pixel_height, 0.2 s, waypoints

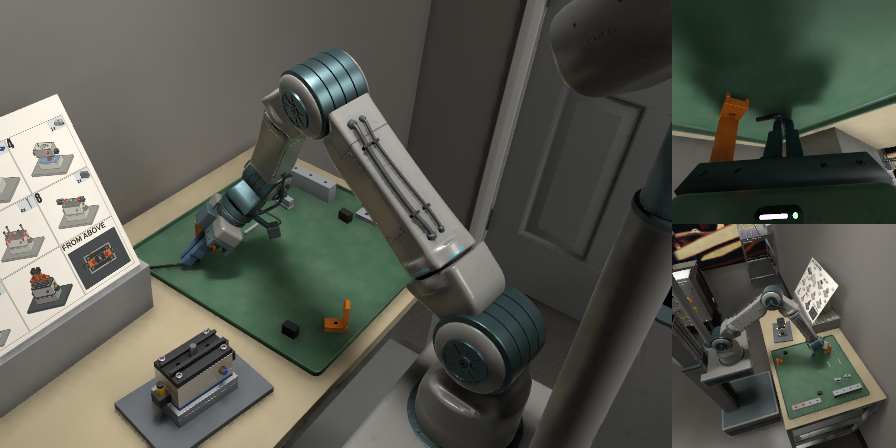R -202 897 1012, -63 76 -15, 24 0 -97, 4. Base. Camera 922, 5 62 79, 100 -8 0

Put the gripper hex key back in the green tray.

R188258022500500500496 B500500500
